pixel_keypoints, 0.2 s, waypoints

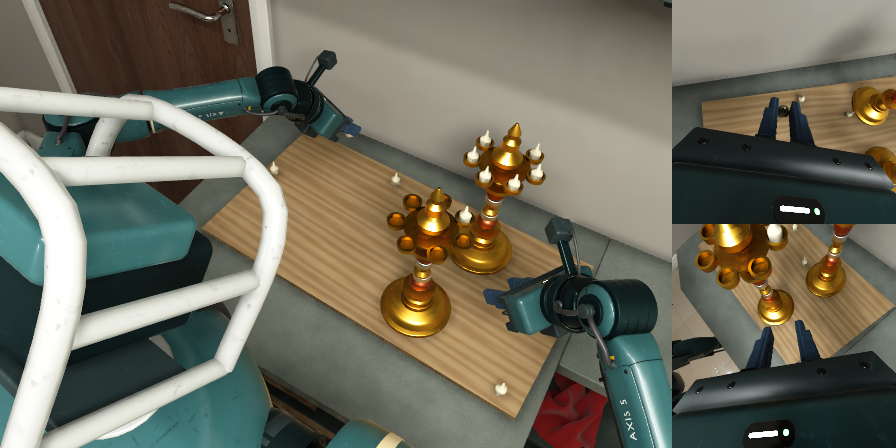R 233 93 832, -30 2 95, 89 -35 28, 31. L 26 -185 1129, 58 14 80, 56 64 -52, 16. Base. Camera 927, 0 -63 -78

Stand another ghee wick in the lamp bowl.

R721686561656686554682666552 L492328426542377420537362419 B500501500
